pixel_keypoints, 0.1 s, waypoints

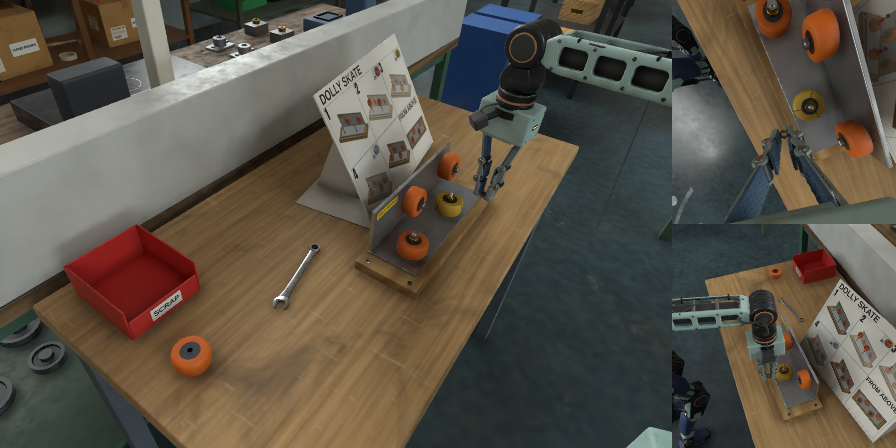R 299 -72 885, -5 76 65, -72 -48 50, 12. Camera 615, 5 -76 -65

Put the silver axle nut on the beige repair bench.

R671384516657467514648457514
